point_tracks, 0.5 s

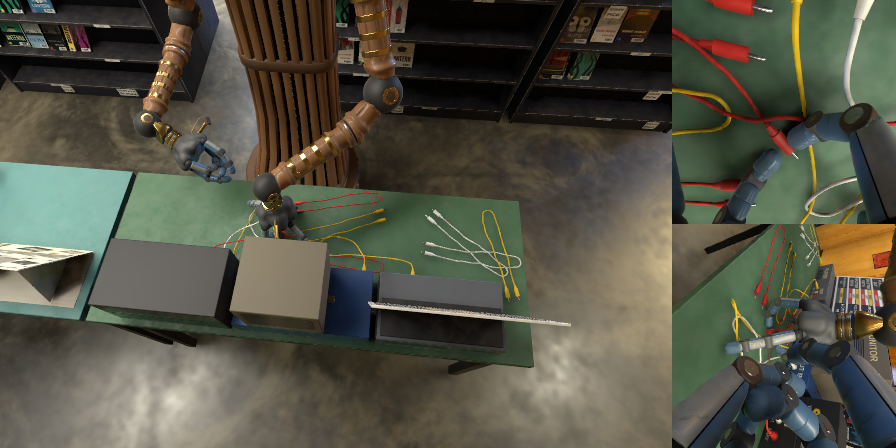R -349 -163 1304, 83 52 18, -19 58 -79, 0, tips 0 16 155, 17 1 179, 0 -24 111, -17 0 179. L -185 16 1385, 3 42 91, -62 72 -31, 17, tips 0 19 163, 146 0 157, 0 -18 163, -146 0 157. Base. Camera 2061, -3 -41 -91
0: (193.8, 152.2, 1.283)
1: (228.3, 171.3, 1.312)
2: (225.8, 174.2, 1.296)
3: (0.000, 0.016, 0.155)
4: (0.017, 0.001, 0.179)
5: (0.000, -0.024, 0.111)
6: (-0.017, 0.000, 0.179)
10: (275.4, 212.1, 1.276)
11: (277.6, 231.4, 1.379)
12: (284.8, 223.7, 1.390)
13: (0.000, 0.019, 0.163)
14: (0.146, 0.000, 0.157)
15: (0.000, -0.018, 0.163)
16: (-0.146, 0.000, 0.157)
base: (0.000, 0.000, 0.000)

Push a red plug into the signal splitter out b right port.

0: (193.8, 152.2, 1.283)
1: (228.3, 171.2, 1.312)
2: (225.8, 174.2, 1.296)
3: (0.000, 0.020, 0.149)
4: (0.017, 0.000, 0.179)
5: (0.000, -0.026, 0.113)
6: (-0.018, 0.000, 0.179)
10: (275.6, 212.2, 1.278)
11: (279.5, 229.6, 1.384)
12: (283.4, 225.4, 1.390)
13: (0.000, 0.010, 0.157)
14: (0.134, 0.000, 0.167)
15: (0.000, -0.006, 0.155)
16: (-0.133, 0.000, 0.168)
